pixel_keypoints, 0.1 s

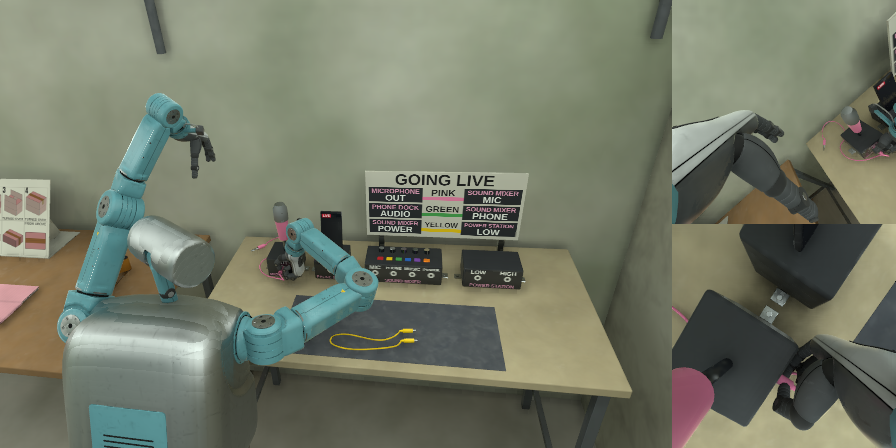R -193 162 1582, -75 34 56, 56 78 27, 0, tips 14 36 105, 19 58 108, 6 45 63. L -382 -168 1348, 6 86 51, -17 51 -84, 96, tips 15 12 123, 21 -106 124, 4 -106 125. Base. Camera 967, -6 -86 -51

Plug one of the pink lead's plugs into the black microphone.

R468552504441563504444570504t506514493i503485491m500500500 L359352502359424502375400501 B500500500
